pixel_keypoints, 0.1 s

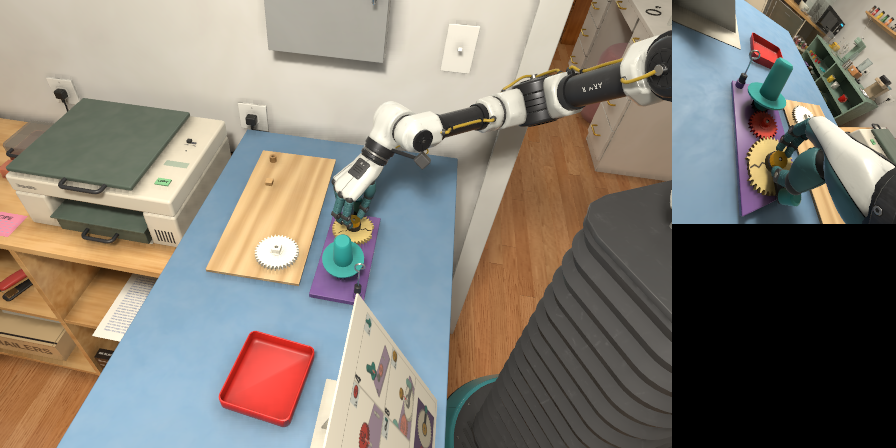R 40 -14 1036, -4 71 70, -77 42 -48, 21, tips 16 30 124, 24 66 125, 6 65 124, -10 43 56, -22 42 51. Base. Camera 783, 2 -70 -71

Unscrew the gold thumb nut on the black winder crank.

R520424501519483498514494501t499511497i499493498m500496499r500500500l500500500 B500500500
